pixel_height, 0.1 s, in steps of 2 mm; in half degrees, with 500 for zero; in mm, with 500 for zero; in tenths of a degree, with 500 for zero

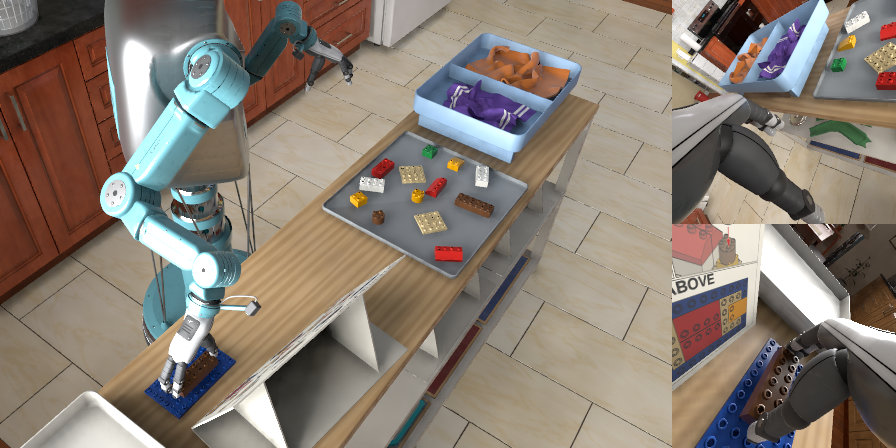R -245 1095 686, 0 100 0, -59 0 -81, 92, tips 14 -5 124, 21 103 125, 4 101 125. L 6 965 1508, 0 100 0, -94 0 -33, 96, tips 15 12 123, 21 -106 124, 4 -106 125. Base. Camera 1915, 2 71 71, 100 -3 0

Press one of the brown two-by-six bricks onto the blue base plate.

R195371406500501501485t501513502i500493502m500495501 B500500500
